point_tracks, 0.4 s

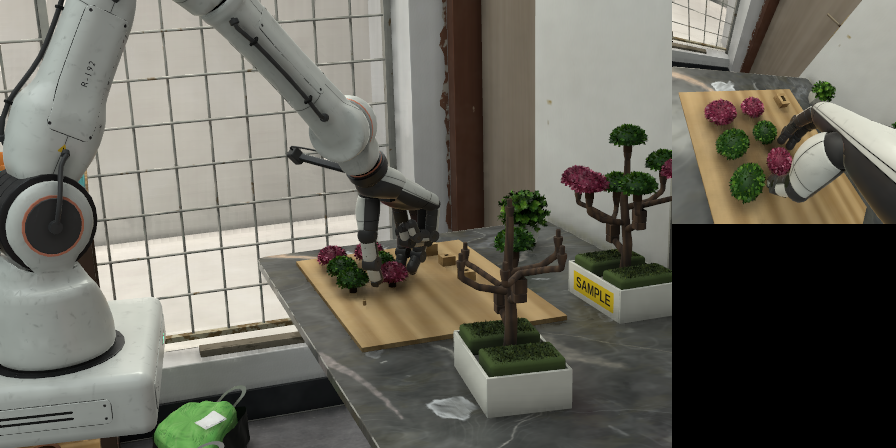R 93 72 1584, 5 96 27, 64 -23 73, 60, tips 22 26 177, 33 107 178, 9 107 178, -14 57 94, -30 56 85. Base. Camera 544, -6 -96 -27
0: (388.3, 196.3, 1.552)
1: (376.0, 273.0, 1.555)
2: (405.0, 260.0, 1.614)
3: (0.022, 0.026, 0.177)
4: (0.033, 0.107, 0.178)
5: (0.009, 0.107, 0.178)
6: (-0.014, 0.057, 0.094)
7: (-0.030, 0.056, 0.085)
base: (0.000, 0.000, 0.000)

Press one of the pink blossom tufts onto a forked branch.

0: (388.3, 197.5, 1.553)
1: (376.7, 274.0, 1.557)
2: (404.6, 261.4, 1.613)
3: (0.022, 0.029, 0.177)
4: (0.033, 0.104, 0.178)
5: (0.009, 0.104, 0.178)
6: (-0.014, 0.057, 0.093)
